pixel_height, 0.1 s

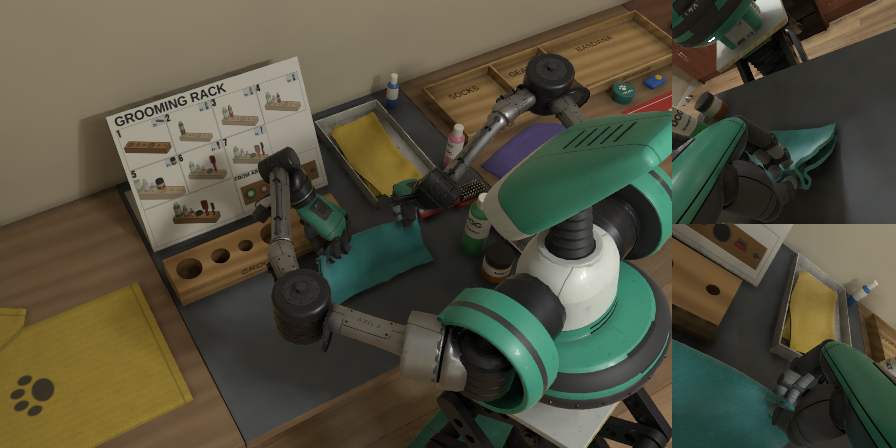R 177 1214 1007, 2 100 -5, -30 5 95, 5, tips 16 39 122, 21 58 124, 4 59 124, -13 56 122, -28 58 109. L 11 1212 916, 2 100 -1, -89 2 46, 3, tips 16 -42 121, 21 -60 125, 4 -59 124, -13 -56 122, -28 -57 110. Base. Camera 1272, 2 77 63, 100 -3 0

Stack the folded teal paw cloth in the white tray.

R403219062500500500495t501511496i500494498m500498499r500501500l500500500 L324253062500500500497t501493498i499508497m500502499r500500500l500500500
